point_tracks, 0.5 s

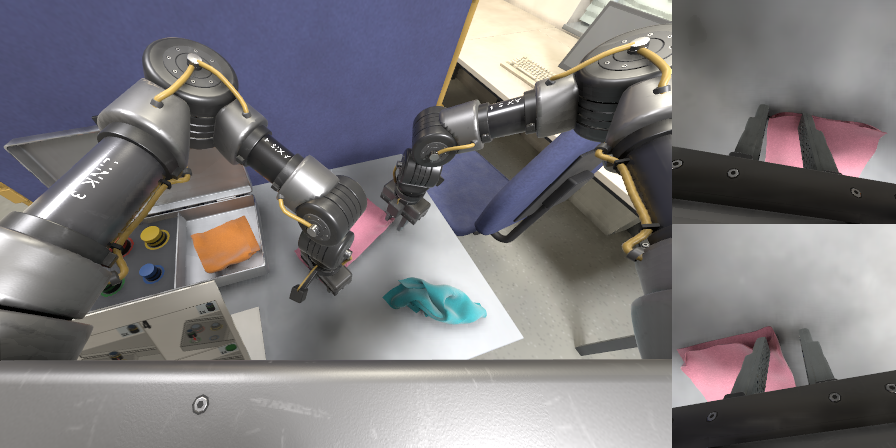R 163 -7 700, -4 52 85, 66 65 -36, 33. L -26 136 606, -5 51 86, -67 -65 36, 33. Base. Head 0 56. Camera 596, 0 -56 -83
0: (406.4, 193.5, 0.597)
1: (387.0, 214.2, 0.709)
2: (401.3, 226.7, 0.690)
10: (324.9, 260.4, 0.503)
11: (317.1, 271.9, 0.616)
12: (331.6, 288.2, 0.597)
base: (0.000, 0.000, 0.000)
head: (-0.002, 0.981)

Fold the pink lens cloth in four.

0: (409.2, 196.0, 0.593)
1: (391.2, 218.4, 0.704)
2: (406.1, 230.4, 0.682)
10: (327.9, 263.5, 0.499)
11: (321.6, 276.8, 0.610)
12: (336.5, 293.0, 0.589)
